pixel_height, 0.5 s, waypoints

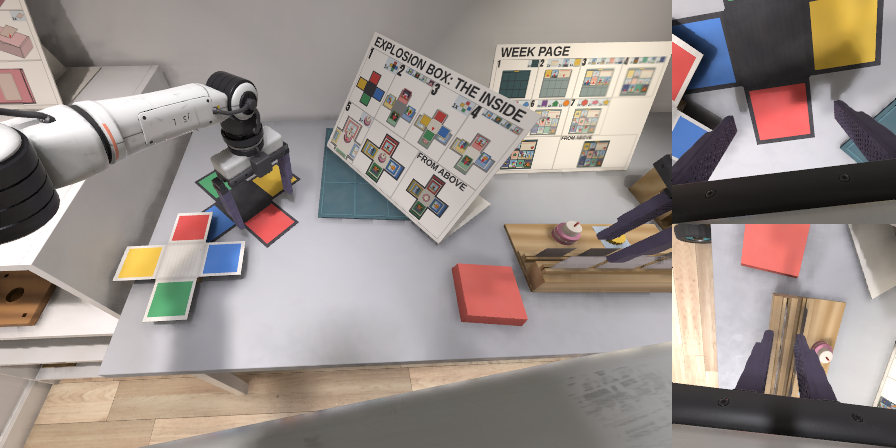R 440 394 246, 0 99 14, 1 -14 99, 28. L -161 509 426, 0 100 0, 68 0 73, 128. Base. Head -10 54. Camera 564, 0 81 59, 100 0 0

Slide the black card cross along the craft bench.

R612245167500500500500 L265217011500499499500 E500500
